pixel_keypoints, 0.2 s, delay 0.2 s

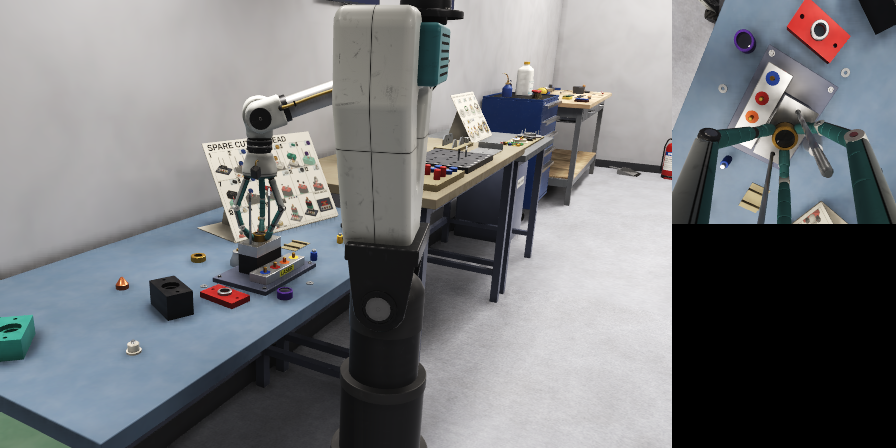R -184 25 1443, -3 96 29, -87 -17 46, 30, tips 0 -20 199, 19 12 199, -19 12 199. Base. Camera 548, 3 -96 -29

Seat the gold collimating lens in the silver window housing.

R424445501430518503418514499t500508498i487493496m514494496 B500500500
